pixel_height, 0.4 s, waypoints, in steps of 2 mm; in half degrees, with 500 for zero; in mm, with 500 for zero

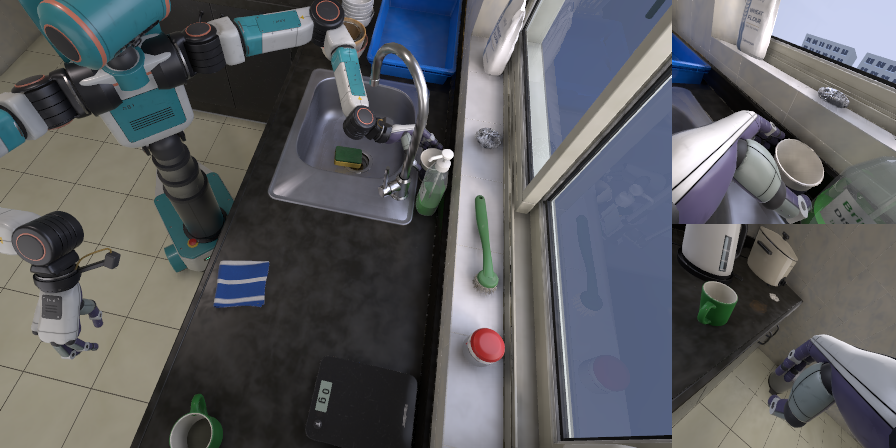R -438 759 184, 0 100 0, -10 0 -100, 28, tips 15 26 122, 24 69 123, 6 70 123, -8 31 78, -18 32 71. L 289 842 710, 64 48 -60, -68 0 -73, 85, tips 15 2 122, 21 -97 121, 4 -99 123, -12 -99 119, -28 -97 101. Camera 1721, 3 87 50, 100 -3 0

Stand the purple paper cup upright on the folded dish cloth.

R092333481500500500499t500499500m500500500r500500500l500500501 L432163432500500500501t500500500i501499500m500500500l500500500
